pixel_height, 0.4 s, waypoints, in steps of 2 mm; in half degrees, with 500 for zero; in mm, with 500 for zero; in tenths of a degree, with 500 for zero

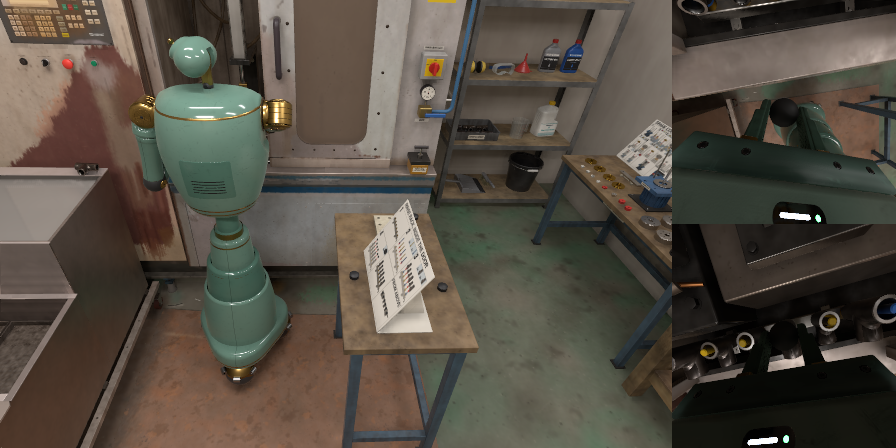R -506 943 1971, 0 94 35, 100 0 1, 37. L -602 949 1752, 12 94 31, 94 0 -35, 37. Base. Camera 1991, 2 61 80, 100 -3 0

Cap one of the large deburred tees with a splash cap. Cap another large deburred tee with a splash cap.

R231136521501501501490 L202155521500500500463 B500500501
